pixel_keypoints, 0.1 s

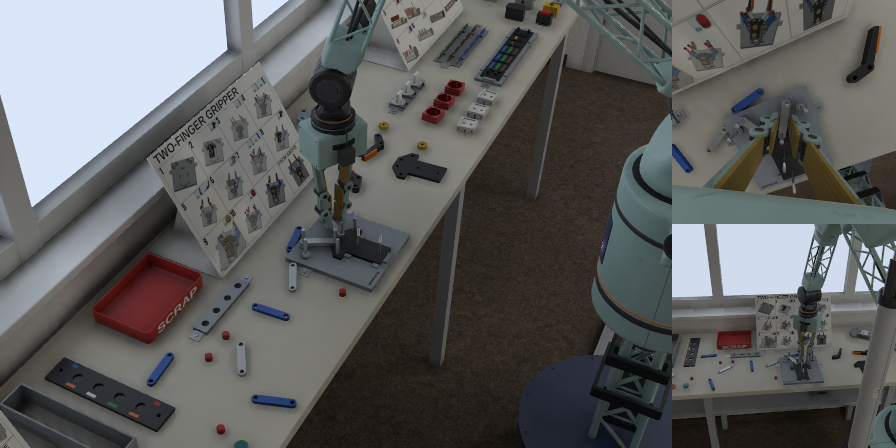R -6 -22 1952, 0 76 65, 84 -34 41, 21. Base. Camera 2105, 0 -76 -65

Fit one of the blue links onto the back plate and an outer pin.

R496402490488474491504464491 B500500500
